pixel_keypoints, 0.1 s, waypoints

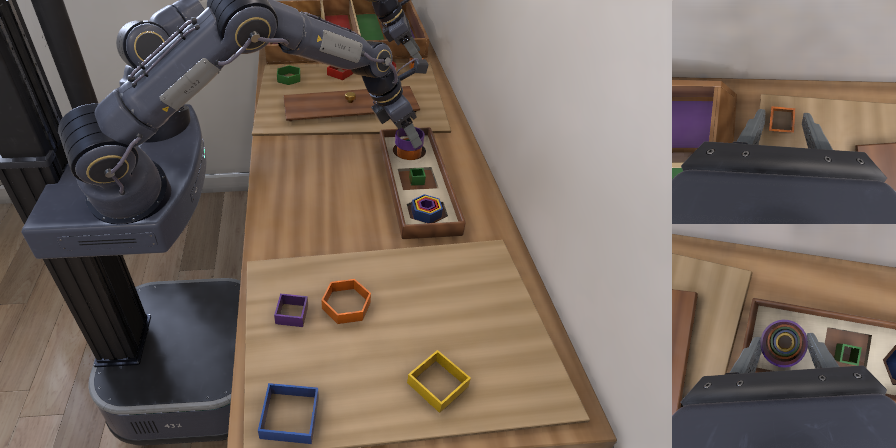R 168 -208 1246, 45 55 70, 33 63 -70, 65. L 233 -496 1572, 58 61 54, 0 67 -74, 53. Base. Camera 750, -1 -74 -67

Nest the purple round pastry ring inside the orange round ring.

R552310502565353500580379504 L557196502580254503577238502 B500501500
